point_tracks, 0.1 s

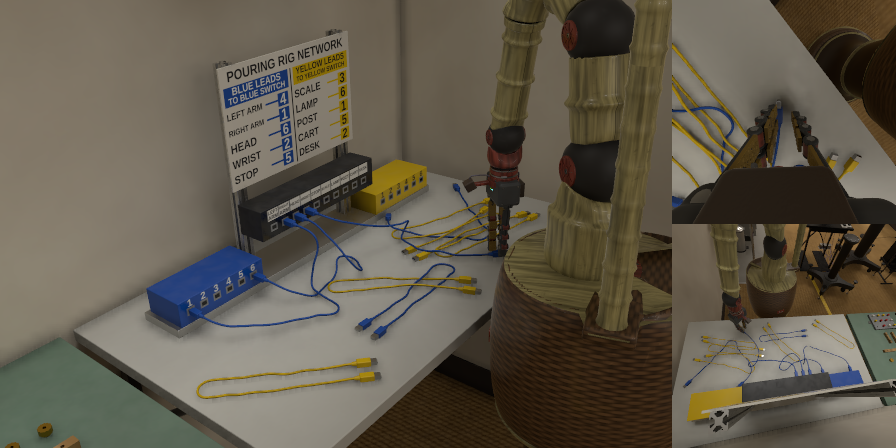R 393 51 1717, 6 90 44, 15 43 -89, 24. Base. Camera 864, -6 -89 -44
0: (501.3, 198.7, 1.664)
1: (495.7, 240.2, 1.736)
2: (502.1, 248.5, 1.697)
base: (0.000, 0.000, 0.000)

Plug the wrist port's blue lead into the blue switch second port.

0: (501.4, 201.8, 1.666)
1: (495.9, 243.1, 1.739)
2: (502.2, 251.6, 1.699)
